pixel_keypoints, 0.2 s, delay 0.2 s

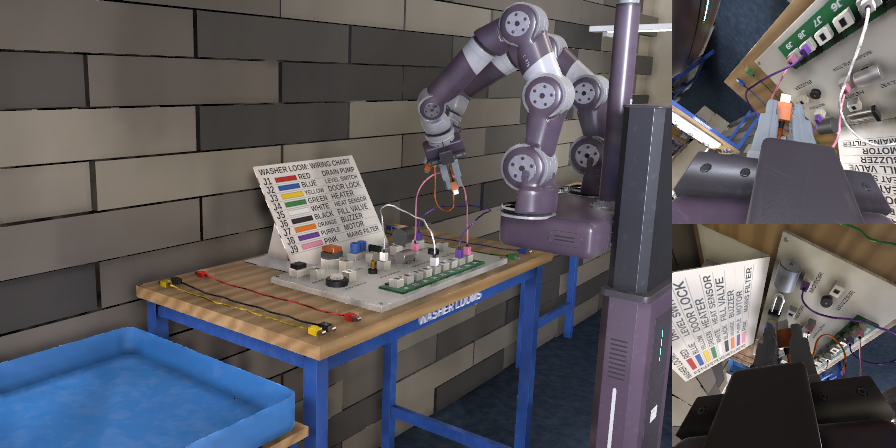R 274 -180 2068, -38 92 2, 92 38 -12, 17. L 297 -107 1800, 32 80 52, -95 27 16, 17. Base. Camera 479, 1 -98 -20

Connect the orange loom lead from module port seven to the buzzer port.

R623369486605422475610425473 L601412493610467500618467498 B500500500
